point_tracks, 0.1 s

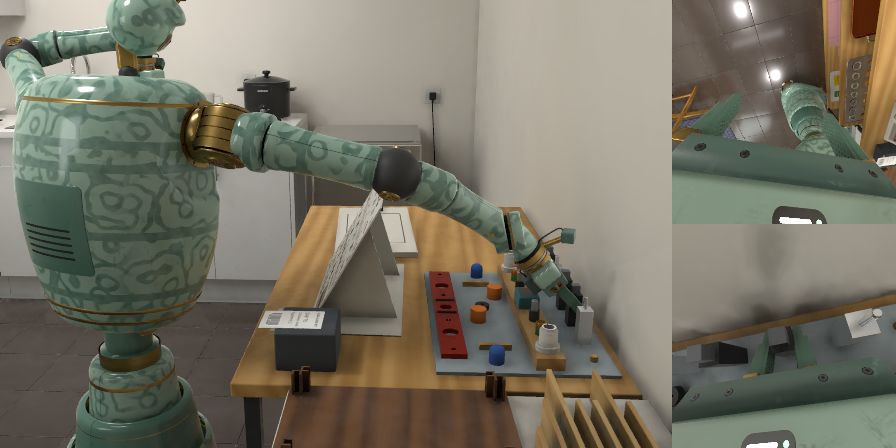R 482 162 1391, 70 70 15, -8 29 -95, 24. L -492 -278 1809, 2 96 28, 86 13 -49, 110. Base. Camera 609, -2 -96 -28
0: (536.5, 262.7, 1.373)
1: (573.1, 299.6, 1.412)
2: (578.6, 308.5, 1.370)
10: (141.5, 69.4, 1.776)
11: (164.5, 117.7, 1.777)
12: (128.2, 115.1, 1.842)
base: (0.000, 0.000, 0.000)

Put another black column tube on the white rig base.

0: (536.9, 260.4, 1.371)
1: (575.1, 299.9, 1.398)
2: (577.6, 303.9, 1.379)
10: (141.4, 69.3, 1.775)
11: (164.4, 117.7, 1.777)
12: (128.2, 115.1, 1.841)
